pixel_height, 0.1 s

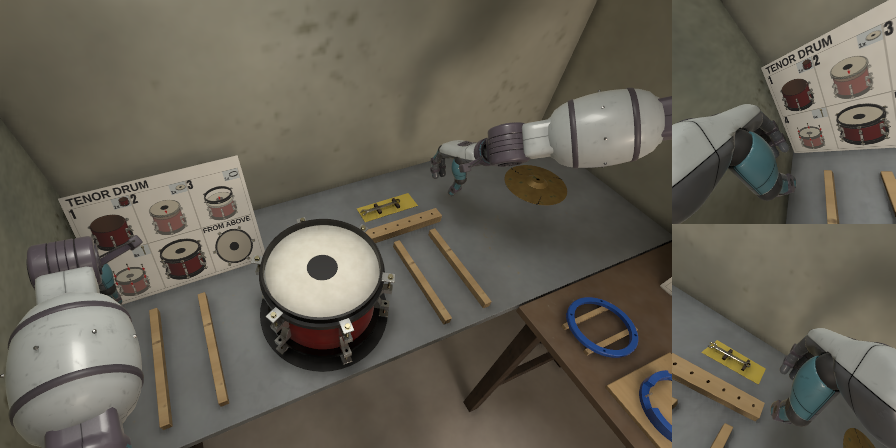R 306 713 794, -3 100 8, -37 -9 92, 50, tips 21 23 153, 30 93 155, 6 94 155. L -490 696 428, 0 100 0, 76 0 -65, 40, tips 21 -28 153, 30 -88 154, 6 -88 154. Base. Camera 877, 0 75 66, 100 0 0

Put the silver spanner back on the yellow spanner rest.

done
